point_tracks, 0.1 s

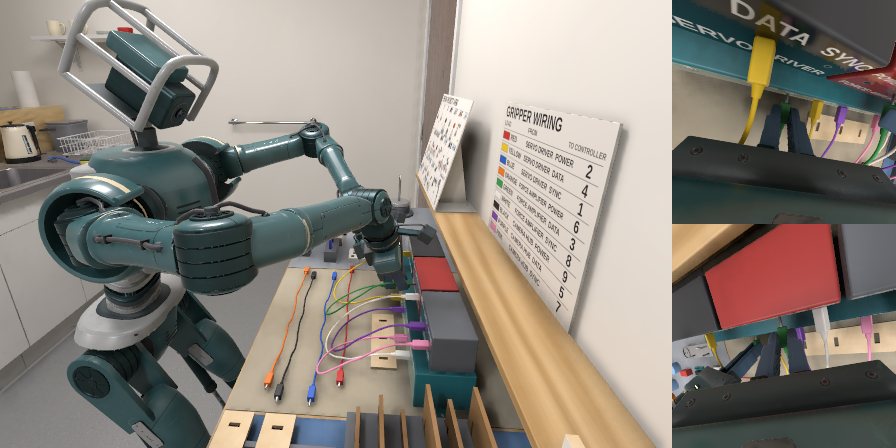R 136 118 785, 37 71 60, -9 67 -74, 11. L 124 138 903, 38 93 3, -9 7 -99, 11. Base. Camera 506, -1 -93 -36
0: (383.5, 240.3, 0.713)
1: (400.6, 274.4, 0.796)
2: (401.2, 286.1, 0.773)
10: (368.4, 234.4, 0.899)
11: (387.7, 282.7, 0.887)
12: (387.1, 279.9, 0.918)
base: (0.000, 0.000, 0.000)

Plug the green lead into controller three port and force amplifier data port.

0: (390.5, 240.5, 0.713)
1: (407.3, 276.6, 0.791)
2: (407.8, 284.1, 0.777)
10: (373.6, 234.5, 0.899)
11: (393.0, 282.3, 0.892)
12: (392.5, 280.4, 0.912)
